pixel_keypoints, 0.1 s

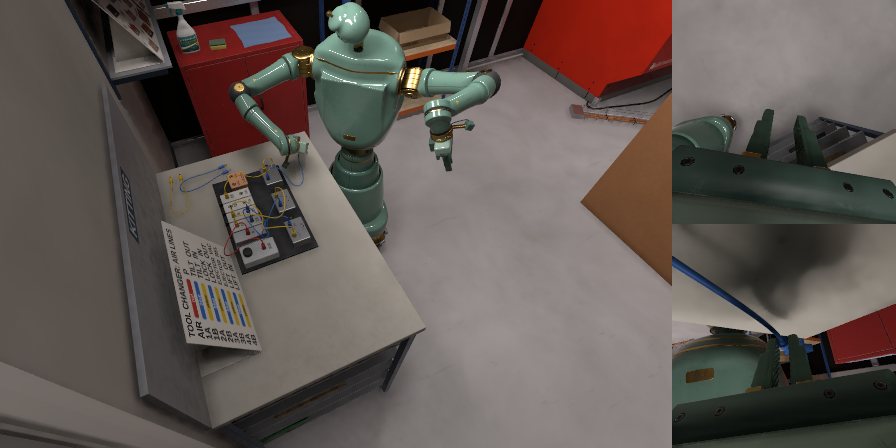R -161 -349 1657, 17 -17 97, -97 -18 14, 12. L 385 -204 1242, 38 62 69, -23 78 -58, 26. Base. Camera 2020, 0 -60 -80

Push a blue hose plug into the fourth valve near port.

R454363468464370471461370470 L605368500 B500500500
